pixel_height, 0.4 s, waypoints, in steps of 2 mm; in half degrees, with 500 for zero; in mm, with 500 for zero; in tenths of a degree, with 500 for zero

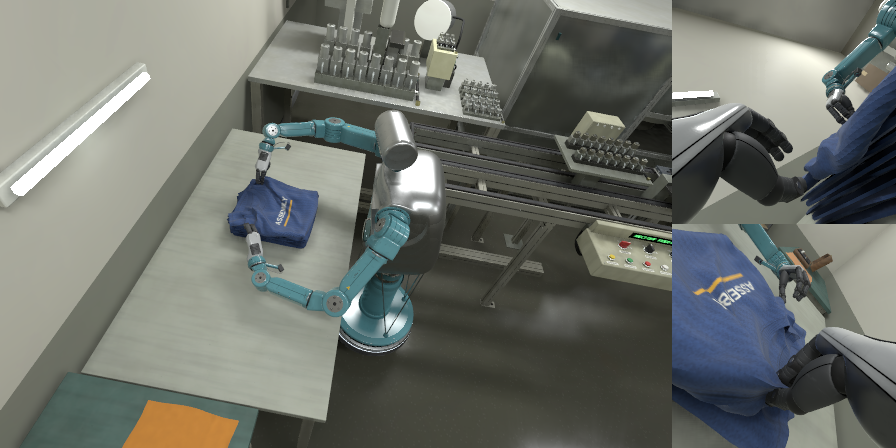R -193 1109 1254, -11 99 -9, -22 -11 -97, 0, tips 15 35 126, 21 50 126, 7 52 127. L -197 1122 960, -36 42 83, 17 91 -39, 34, tips 15 -23 124, 21 -71 125, 4 -71 125. Base. Camera 1219, 9 73 68, 99 -13 0

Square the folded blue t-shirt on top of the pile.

R260180055500500500499t504534485i497479490m498487493 L243230047504516502499t500500500i500500500m500500500 B500500500
